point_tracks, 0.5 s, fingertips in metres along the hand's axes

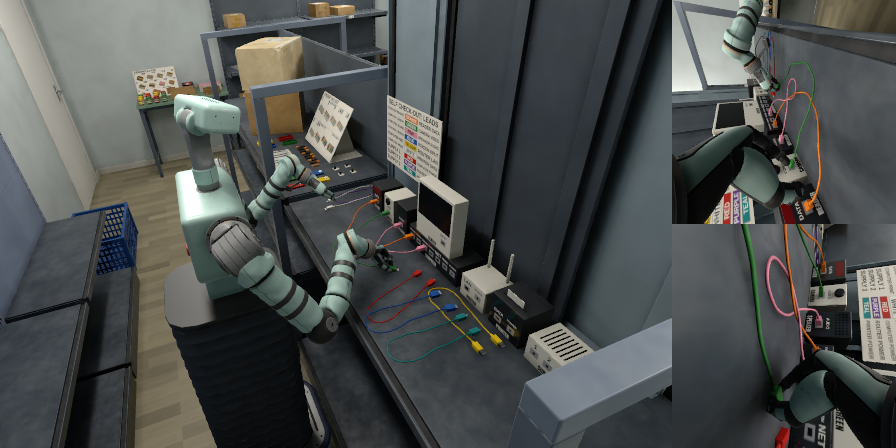R 184 145 1381, 64 74 19, 37 -52 77, 4, tips 13 28 104, 13 51 105, 6 37 55. L -20 -105 1608, 61 36 71, -58 -41 71, 14, tips 13 -21 104, 13 -58 105, 5 -37 62. Base. Camera 882, -7 -84 -53
0: (367.3, 240.0, 1.359)
1: (388.8, 268.3, 1.372)
2: (390.7, 264.1, 1.390)
3 thumb: (0.013, 0.028, 0.104)
4 index: (0.013, 0.051, 0.105)
5 middle: (0.006, 0.037, 0.055)
10: (310.1, 182.8, 1.523)
11: (327.5, 194.6, 1.620)
12: (332.5, 197.7, 1.596)
13 thumb: (0.013, -0.021, 0.104)
14 index: (0.013, -0.058, 0.105)
15 middle: (0.005, -0.037, 0.062)
base: (0.000, 0.000, 0.000)

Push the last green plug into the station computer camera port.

0: (367.5, 234.3, 1.348)
1: (389.8, 261.7, 1.366)
2: (391.1, 258.1, 1.382)
3 thumb: (0.014, 0.042, 0.099)
4 index: (0.016, 0.036, 0.099)
5 middle: (0.006, 0.037, 0.053)
10: (310.1, 182.8, 1.523)
11: (327.5, 194.5, 1.620)
12: (332.5, 197.7, 1.595)
14 index: (0.012, -0.059, 0.105)
